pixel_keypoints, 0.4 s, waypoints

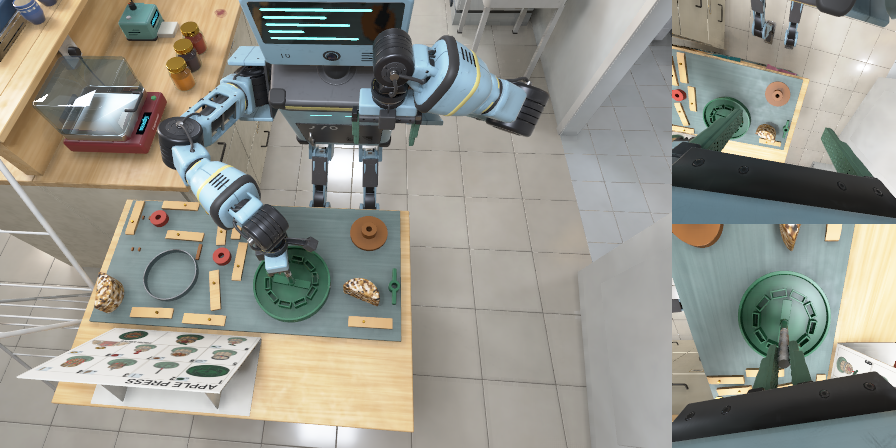R -132 100 937, 5 45 89, 15 88 -45, 16. L 106 -190 827, 4 45 89, 100 5 -7, 110. Base. Camera 1051, -4 -45 -89

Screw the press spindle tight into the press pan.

R438529500448553496444563505 L551310499576372499517369500 B499500500
